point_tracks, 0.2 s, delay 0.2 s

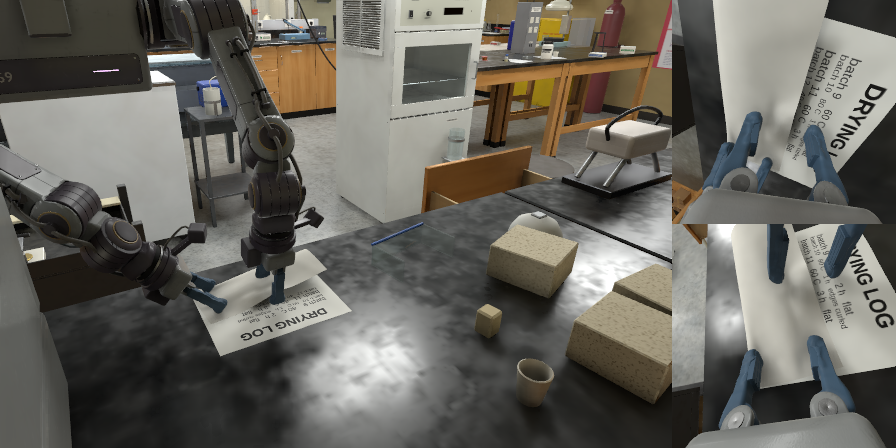R -205 115 760, 62 48 62, 50 38 -78, 50. L -108 96 756, -13 78 61, 48 59 -65, 47. Base. Camera 1362, 0 -90 -44
0: (146.5, 261.9, 0.685)
1: (204.2, 282.9, 0.788)
2: (216.5, 304.1, 0.733)
10: (272.3, 224.7, 0.682)
11: (277.3, 296.0, 0.734)
12: (261.4, 268.3, 0.778)
base: (0.000, 0.000, 0.000)

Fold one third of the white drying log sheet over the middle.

0: (146.9, 263.2, 0.687)
1: (204.3, 284.3, 0.789)
2: (216.5, 305.6, 0.734)
10: (263.2, 185.4, 0.699)
11: (275.5, 263.8, 0.727)
12: (259.1, 244.1, 0.781)
